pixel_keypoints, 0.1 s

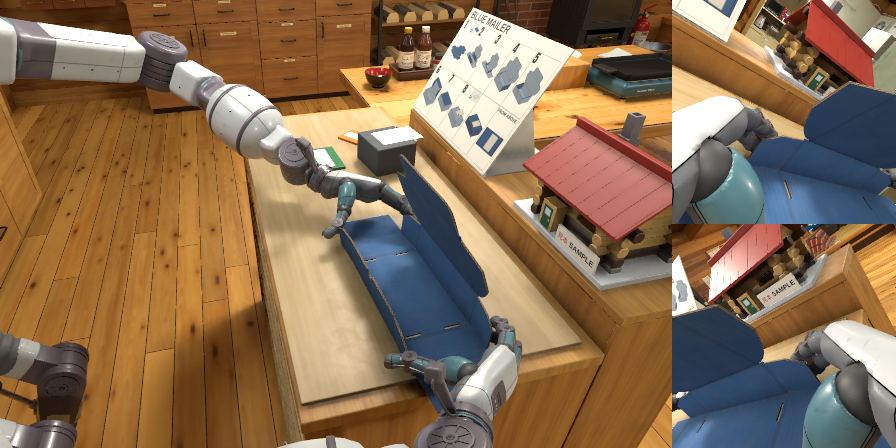R 171 176 735, -29 -20 94, 95 -18 25, 119, tips 19 -40 134, 30 142 145, 6 134 152. L 84 12 971, 26 82 -52, -96 16 -22, 119, tips 19 41 133, 30 -142 146, 6 -133 152. Base. Camera 1388, -1 -82 -57

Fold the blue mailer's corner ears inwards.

R655727504568685506649654503t502505503i500497501m500499500 L524440497508518497572501498t503482511i500515505m500506501 B500500500
